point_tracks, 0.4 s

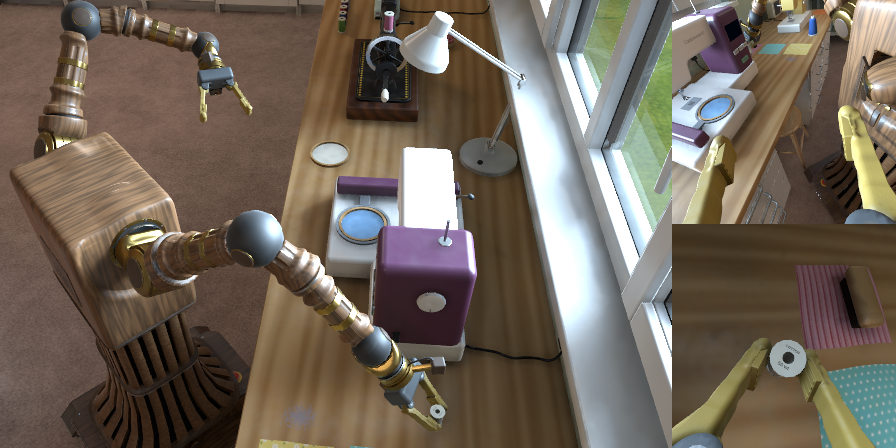R 191 370 1190, 61 71 35, -39 66 -64, 27. L -275 -279 1537, 32 89 -33, -92 21 -32, 100. Camera 1954, 0 -70 -71
0: (398.3, 375.3, 1.148)
1: (437.2, 403.6, 1.205)
2: (430.2, 424.3, 1.175)
10: (212.7, 72.9, 1.577)
11: (201.1, 115.4, 1.518)
12: (248.1, 108.0, 1.557)

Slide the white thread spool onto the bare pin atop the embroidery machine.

0: (398.6, 337.3, 1.088)
1: (438.3, 370.5, 1.143)
2: (434.6, 384.0, 1.124)
10: (212.6, 72.8, 1.577)
11: (201.1, 115.4, 1.518)
12: (248.1, 107.9, 1.557)
